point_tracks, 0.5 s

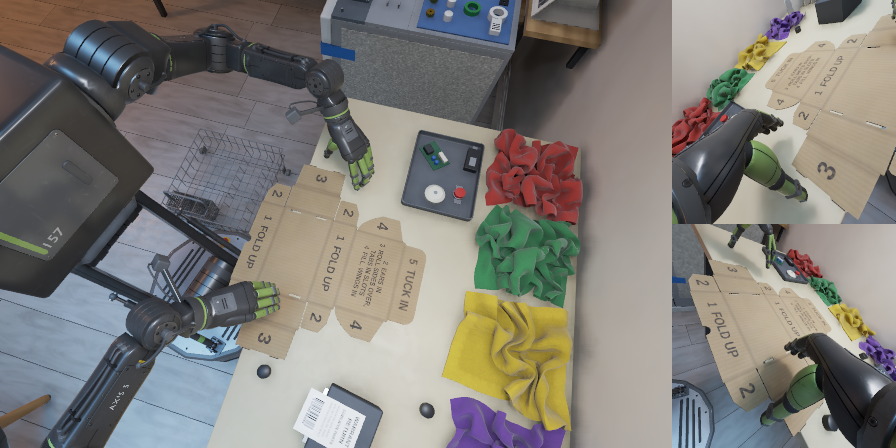R -194 161 755, 1 27 96, 94 -34 8, 96, tips 15 -12 123, 21 106 124, 4 107 125, -12 107 121, -28 105 102. L 17 -136 872, -9 45 89, -66 -69 28, 96, tips 15 12 123, 21 -106 124, 4 -106 125, -13 -107 122, -28 -104 102. Base. Camera 1615, -1 -37 -93
0: (228.6, 293.3, 0.640)
1: (219.8, 307.0, 0.751)
2: (271.1, 287.8, 0.760)
3: (0.015, -0.012, 0.123)
4: (0.021, 0.106, 0.124)
5: (0.004, 0.107, 0.125)
6: (-0.012, 0.107, 0.121)
7: (-0.028, 0.105, 0.102)
10: (347.6, 136.6, 0.765)
11: (326.4, 153.8, 0.888)
12: (357.4, 184.0, 0.856)
13: (0.015, 0.012, 0.123)
14: (0.021, -0.106, 0.124)
15: (0.004, -0.106, 0.125)
16: (-0.013, -0.107, 0.122)
17: (-0.028, -0.104, 0.102)
base: (0.000, 0.000, 0.000)

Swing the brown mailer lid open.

0: (189.8, 265.2, 0.667)
1: (202.7, 290.8, 0.779)
2: (234.9, 249.1, 0.788)
5: (0.004, 0.107, 0.126)
7: (-0.028, 0.104, 0.102)
10: (366.0, 122.0, 0.771)
11: (356.2, 141.3, 0.903)
12: (366.8, 176.3, 0.846)
15: (0.003, -0.107, 0.126)
16: (-0.012, -0.106, 0.122)
